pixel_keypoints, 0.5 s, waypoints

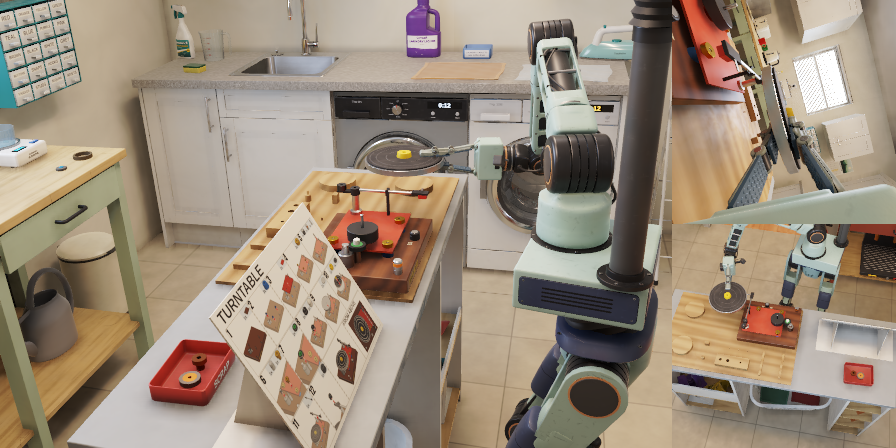R 233 -164 1833, -100 0 8, -4 -91 -41, 18. Base. Camera 803, -6 -91 -42

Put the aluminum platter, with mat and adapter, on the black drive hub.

R613421426563432411563420414 B500500500
